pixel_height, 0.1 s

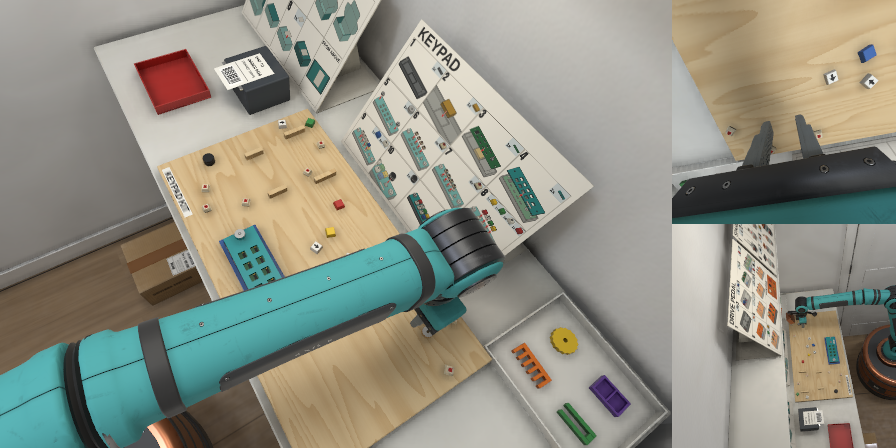R 165 631 193, 0 100 0, -52 0 85, 32. Camera 721, 6 87 48, 100 -7 0

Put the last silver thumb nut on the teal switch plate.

R432325071500464500500
